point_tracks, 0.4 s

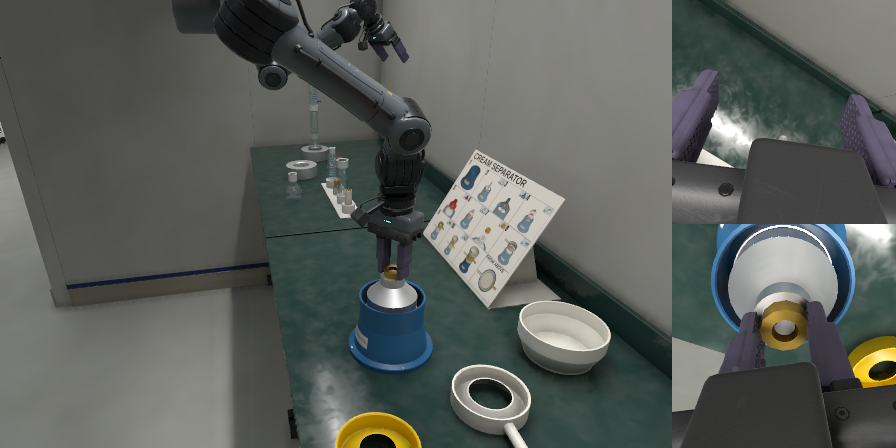R 112 87 917, 1 92 39, 75 26 -61, 35. L 199 -573 1612, 55 53 65, 58 31 -75, 94. Base. Camera 642, -2 -91 -41
0: (394.9, 210.2, 0.870)
1: (381.0, 263.1, 0.934)
2: (404.0, 271.9, 0.900)
10: (375.7, 28.1, 1.535)
11: (404.7, 56.6, 1.570)
12: (382.2, 55.2, 1.655)
base: (0.000, 0.000, 0.000)

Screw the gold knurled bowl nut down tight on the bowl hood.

0: (395.3, 210.2, 0.869)
1: (388.3, 261.3, 0.940)
2: (396.5, 273.6, 0.894)
10: (375.7, 28.2, 1.535)
11: (404.7, 56.7, 1.570)
12: (382.2, 55.3, 1.655)
